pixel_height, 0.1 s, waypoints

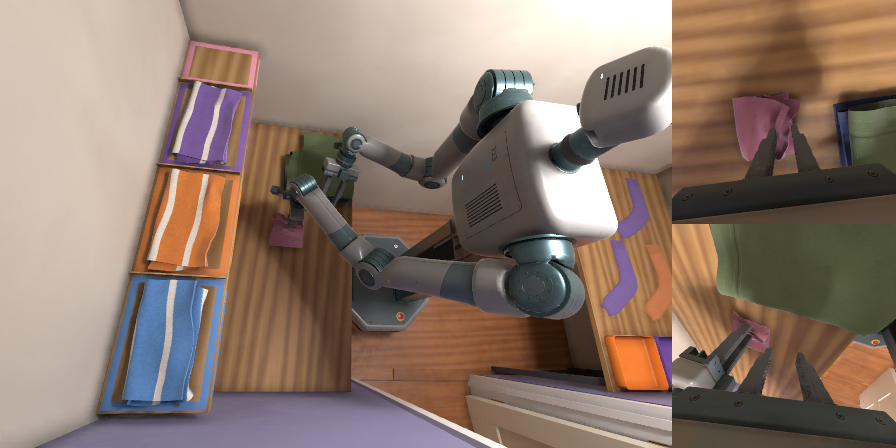R 159 1096 497, -23 80 -56, 96 27 -1, 44. L 31 1164 442, -10 99 -5, 1 5 100, 27. Base. Camera 1202, 16 92 35, 98 -17 0

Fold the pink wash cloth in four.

R326201107500500500500 L291216056500500500500 B500500500
